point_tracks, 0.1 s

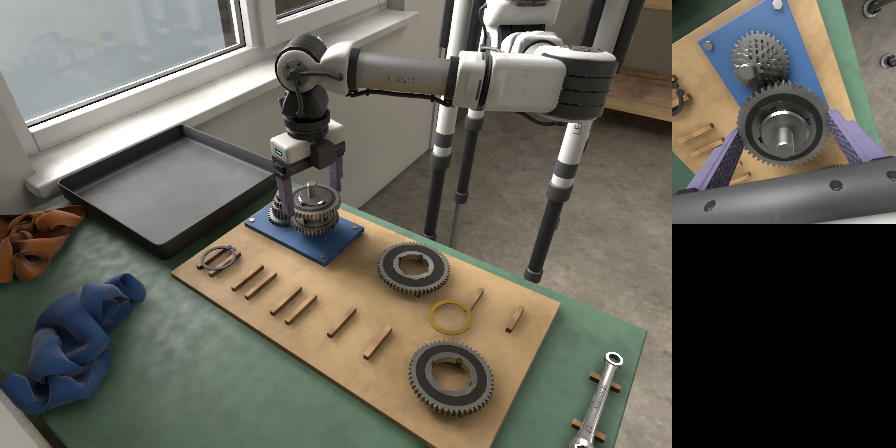R -39 -47 780, 3 78 62, 77 -42 49, 89. Camera 545, -3 -78 -62
0: (306.9, 130.8, 0.705)
1: (285.1, 208.2, 0.753)
2: (336.3, 183.1, 0.806)

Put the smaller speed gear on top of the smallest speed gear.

0: (307.3, 133.8, 0.708)
1: (288.9, 208.9, 0.760)
2: (333.4, 187.0, 0.806)
